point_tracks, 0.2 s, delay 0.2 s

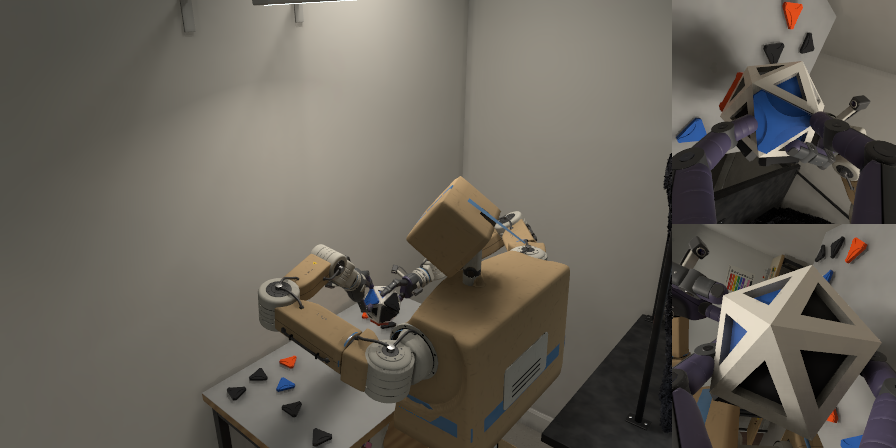R 141 240 1647, -76 43 -48, -3 73 69, 87, tips 0 -49 146, 0 55 145. L 100 211 1606, 40 38 83, 5 -92 40, 43, tips 0 30 146, 0 -30 146. Base. Camera 1020, -5 -92 -38
0: (409.7, 283.4, 1.705)
1: (383.5, 291.1, 1.610)
2: (380.3, 313.3, 1.683)
3: (0.000, -0.049, 0.146)
4: (0.000, 0.055, 0.145)
10: (354.1, 282.9, 1.506)
11: (369.4, 284.5, 1.619)
12: (368.8, 305.3, 1.593)
13: (0.000, 0.030, 0.146)
14: (0.000, -0.030, 0.146)
base: (0.000, 0.000, 0.000)

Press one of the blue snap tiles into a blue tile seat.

0: (408.8, 283.3, 1.702)
1: (382.5, 292.5, 1.612)
2: (379.6, 311.7, 1.675)
3: (0.000, -0.023, 0.144)
4: (0.000, 0.003, 0.136)
10: (352.9, 280.8, 1.504)
11: (368.4, 285.9, 1.613)
12: (367.8, 301.7, 1.593)
13: (0.000, 0.023, 0.145)
14: (0.000, -0.019, 0.144)
